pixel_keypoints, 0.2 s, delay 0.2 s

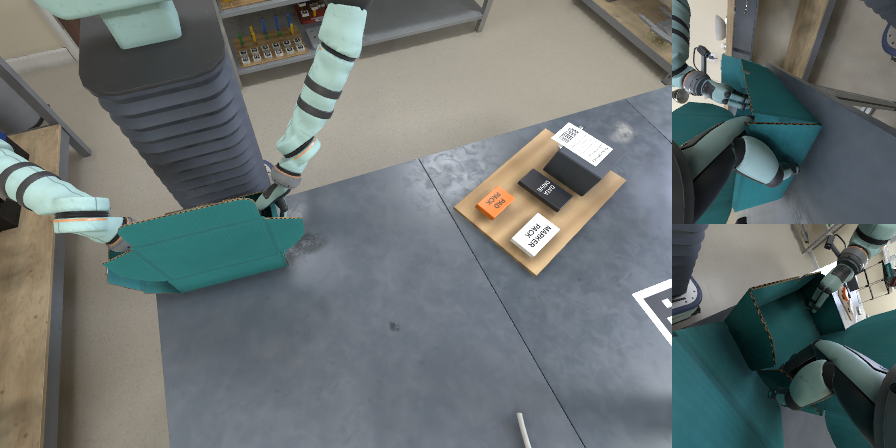R -351 86 737, -8 71 70, 94 -17 29, 9, tips 13 29 104, 17 51 106, 4 50 105. L -136 7 801, 20 82 54, 93 -32 14, 4, tips 13 -30 103, 17 -45 105, 3 -47 103. Base. Camera 1483, -2 -47 -88

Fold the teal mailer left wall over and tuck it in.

R318486511318549507345543515t500489500i501512499m500512500 L425435507445502503438506504t503476488i499519490m500502499 B500500500
